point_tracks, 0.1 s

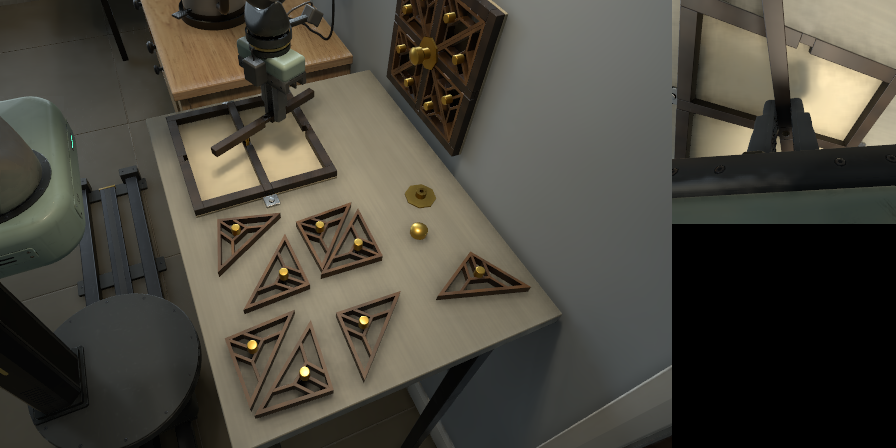R -106 -197 801, -3 62 78, 74 55 -40, 13. Camera 1403, 4 -62 -79
0: (269.1, 46.7, 0.707)
1: (268.1, 105.8, 0.808)
2: (280.9, 114.2, 0.795)

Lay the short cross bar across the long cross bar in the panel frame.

0: (260.0, 49.6, 0.703)
1: (263.2, 109.9, 0.802)
2: (269.5, 115.8, 0.792)
